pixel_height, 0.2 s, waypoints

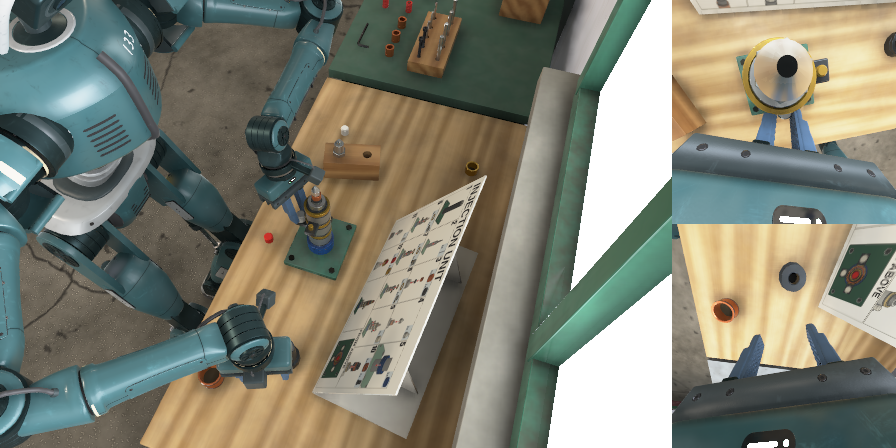R -143 906 245, 0 100 0, 100 0 5, 60. L -97 918 576, 19 96 -18, -68 0 -73, 19. Base. Camera 1032, -2 86 51, 100 2 0

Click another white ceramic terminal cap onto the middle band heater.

L298212114500500500521 B500500500
